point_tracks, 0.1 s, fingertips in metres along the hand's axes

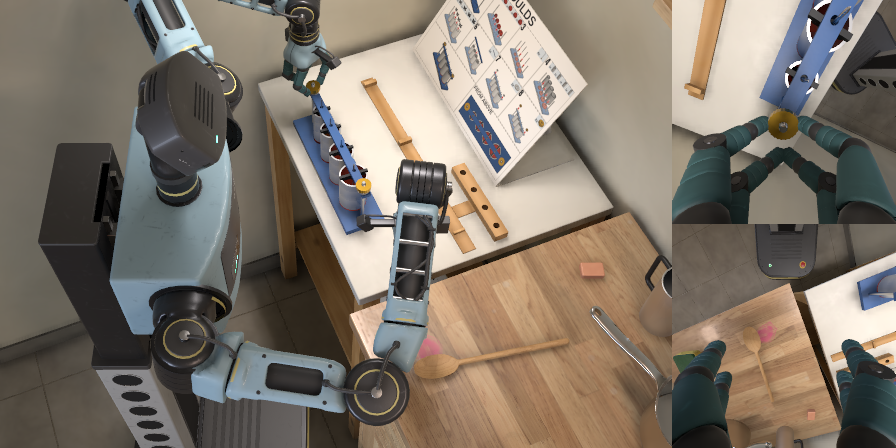R 123 58 1475, 0 53 85, -1 -85 53, 112, tips 19 -66 131, 19 66 131, -19 66 131, -19 -66 131. L -62 -299 1852, 0 53 85, -67 63 -39, 23, tips 19 18 130, 19 -20 131, -19 -5 130, -19 4 130. Base. Camera 1550, 0 -53 -85
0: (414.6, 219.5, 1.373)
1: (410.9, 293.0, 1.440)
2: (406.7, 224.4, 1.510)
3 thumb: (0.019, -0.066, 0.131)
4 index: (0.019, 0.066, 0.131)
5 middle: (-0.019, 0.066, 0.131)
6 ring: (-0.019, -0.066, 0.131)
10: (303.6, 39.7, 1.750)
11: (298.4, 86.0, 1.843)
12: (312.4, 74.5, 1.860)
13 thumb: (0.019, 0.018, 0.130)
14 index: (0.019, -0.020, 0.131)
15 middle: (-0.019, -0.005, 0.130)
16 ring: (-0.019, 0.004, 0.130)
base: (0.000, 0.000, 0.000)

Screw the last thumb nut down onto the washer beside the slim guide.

0: (414.7, 219.5, 1.373)
1: (411.0, 293.0, 1.440)
2: (406.8, 224.4, 1.510)
10: (304.5, 39.1, 1.751)
11: (301.0, 82.8, 1.848)
12: (311.1, 75.9, 1.858)
13 thumb: (0.019, -0.004, 0.119)
14 index: (0.019, 0.014, 0.112)
15 middle: (-0.019, 0.024, 0.108)
16 ring: (-0.019, -0.026, 0.107)
